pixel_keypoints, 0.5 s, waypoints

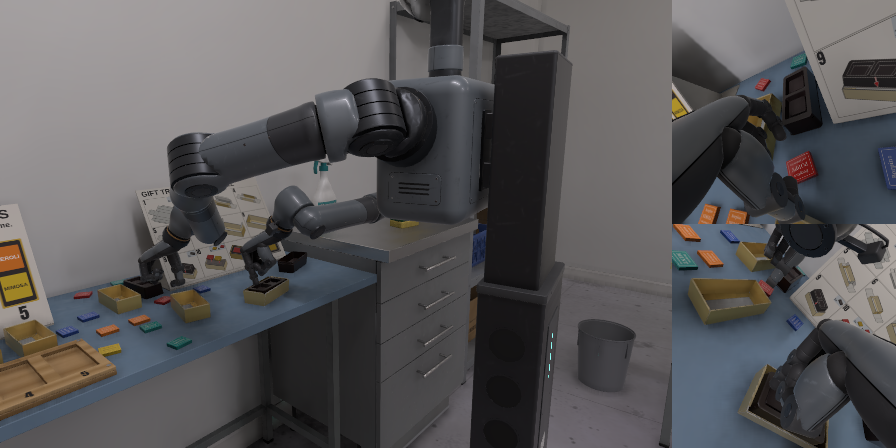R -197 138 1130, 2 98 21, -89 -8 45, 0, tips 24 44 81, 24 48 124, 6 44 75, -13 40 67. L -440 159 1144, 2 98 20, 97 3 -22, 27, tips 17 -16 108, 27 -76 109, 6 -44 75, -13 -40 67. Base. Camera 1229, -2 -98 -21

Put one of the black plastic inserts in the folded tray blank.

R414518505t501500500i500499500m500500500r500500500 L323523500337593499318591501t500500500i500500500m500501499r500500500
